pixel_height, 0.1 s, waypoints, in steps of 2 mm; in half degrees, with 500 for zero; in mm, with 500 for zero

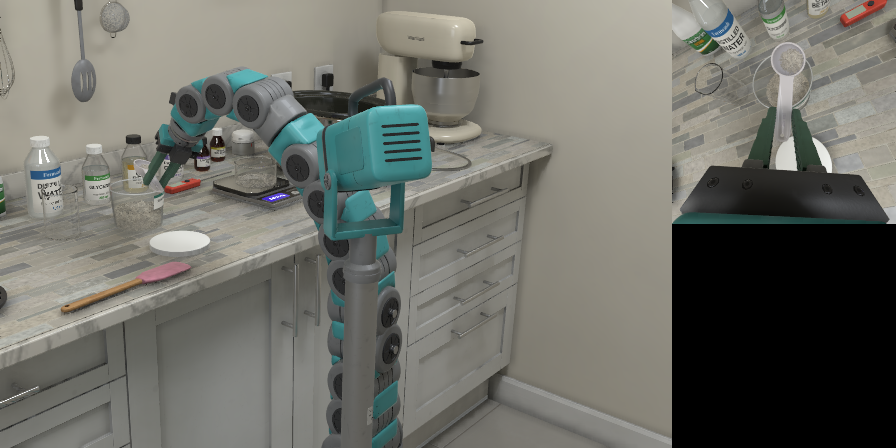R -348 514 1697, -49 78 39, 84 30 44, 22. Camera 1528, 1 33 94, 100 -2 0

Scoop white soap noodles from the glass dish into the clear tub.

R145183506498501503478
